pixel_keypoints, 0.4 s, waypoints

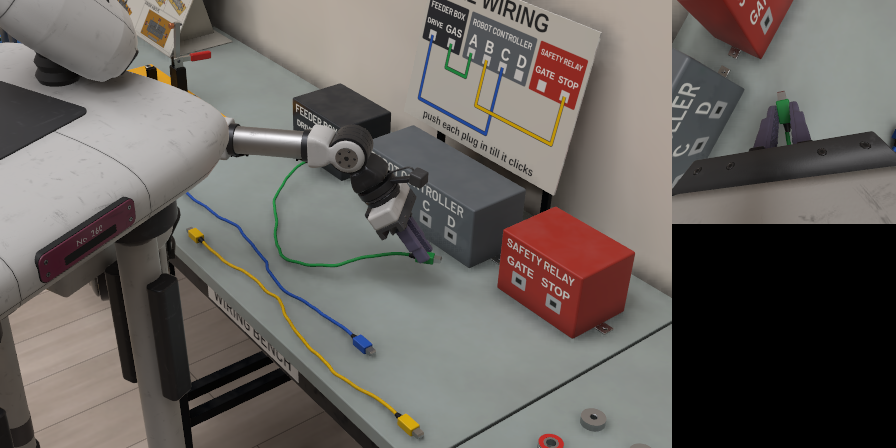R 150 47 1724, 56 76 32, -25 52 -82, 17. Base. Camera 1049, 0 -84 -54

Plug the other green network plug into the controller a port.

R500417546535477555537485563 B500500500
